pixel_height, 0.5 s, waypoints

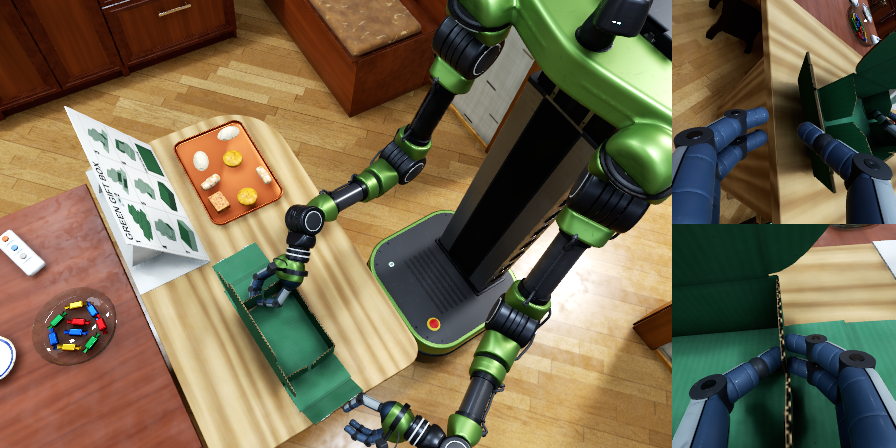R -109 1274 445, -67 58 -46, -57 0 82, 0, tips 0 -7 142, 12 8 144, -12 8 144. L 119 1247 163, -79 59 15, -28 -57 77, 26, tips 0 21 145, 12 -22 147, -12 -22 147. Base. Camera 1319, 6 88 46, 100 -7 0

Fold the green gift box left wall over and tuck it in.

R257300036498500504500t500512494i500491496m500491496 L326382122494511508503t500505500i500497500m500497500 B500500500
